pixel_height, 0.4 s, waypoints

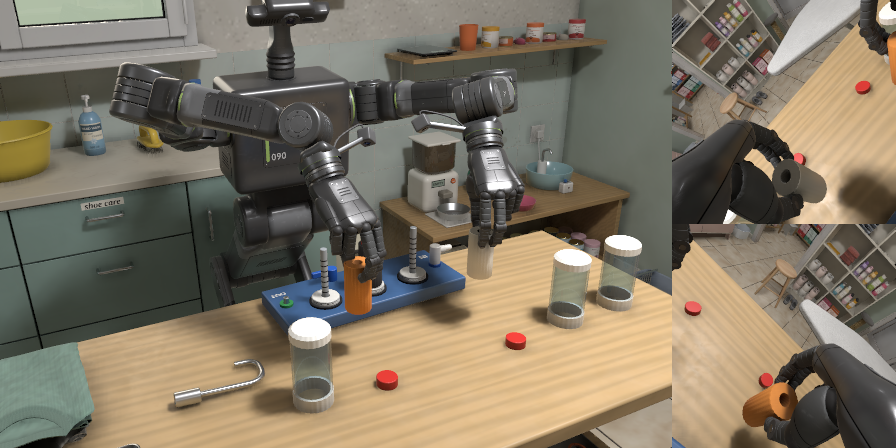R 18 423 841, -1 100 1, 57 1 -82, 34, tips 16 22 124, 24 71 125, 6 71 125, -10 43 56, -22 42 51. L 228 417 936, 0 100 0, -13 0 99, 34, tips 15 -21 124, 25 -71 126, 6 -70 125, -11 -43 56, -22 -42 51. Camera 576, -1 39 92, 100 3 0

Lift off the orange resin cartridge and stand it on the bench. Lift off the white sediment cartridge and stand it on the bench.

R363304092500501499486t501517496i499491498m500492498r500499500l500500500 L488270095500496500485t503482496i499510498m500508498r500500500l500500500
